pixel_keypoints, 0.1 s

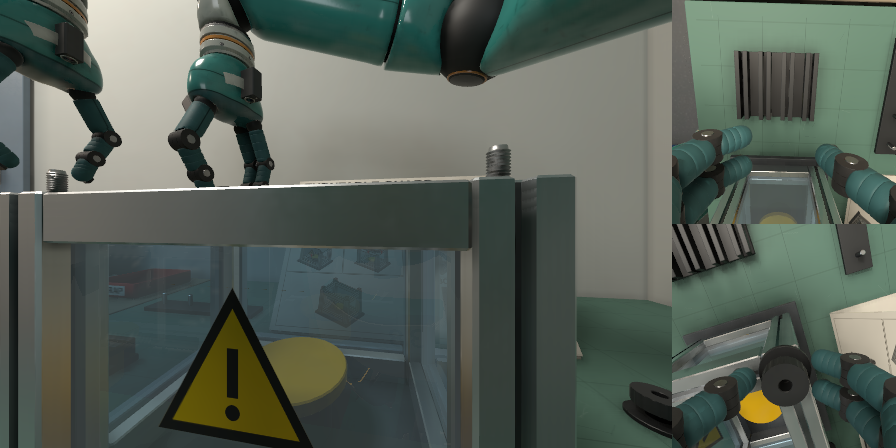R -129 -41 271, 0 100 1, 41 -1 91, 38, tips 0 -28 146, 12 27 147, -12 27 147. L -302 -65 232, 0 100 -1, 19 1 98, 43, tips 0 31 145, 12 -30 146, -12 -30 146. Base. Head -17 0. Camera 171, 0 -100 0

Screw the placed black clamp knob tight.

R393299500381442499402452501t500500500i500500500m500500500 L210232499252416509154388489t500501500i500501500m500501500 B500500500 E501500
